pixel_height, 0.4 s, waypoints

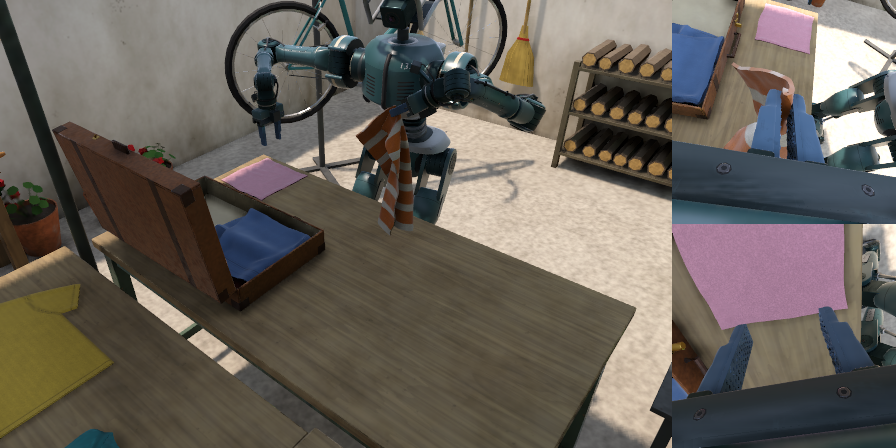R -253 844 1791, 2 100 -3, 65 1 76, 59. L 149 587 1401, -64 55 54, 65 0 76, 7. Base. Camera 1013, -1 56 83, 100 2 0

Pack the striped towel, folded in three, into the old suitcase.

R286134216466500460500 L395110426500500500501 B500500500
